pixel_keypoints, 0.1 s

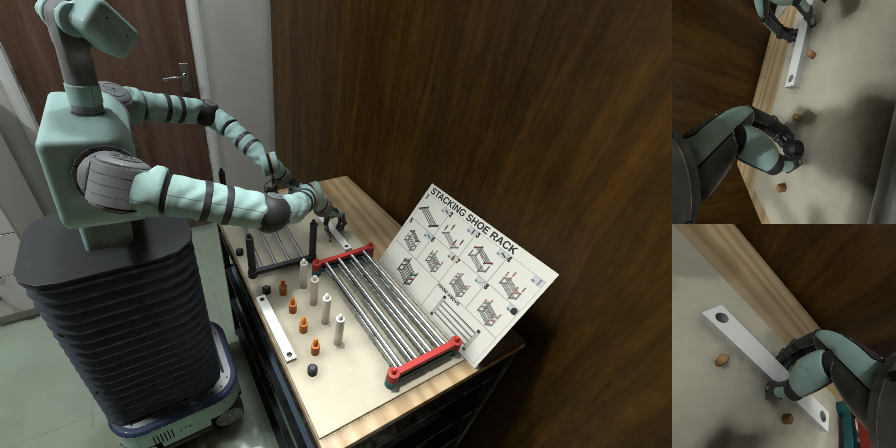R -9 21 1244, -7 80 60, 87 -25 42, 24, tips 12 20 105, 20 57 105, 6 57 105. L -144 -84 1362, -6 61 79, -100 -7 -2, 20, tips 13 -23 105, 20 -56 106, 5 -56 106. Base. Camera 783, 7 -80 -60

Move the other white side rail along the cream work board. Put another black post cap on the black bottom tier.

R499465500493509503500506497t501512497i499495499m499495498 L461433500459465500465466500t500492498i499504498m500504498 B500500500
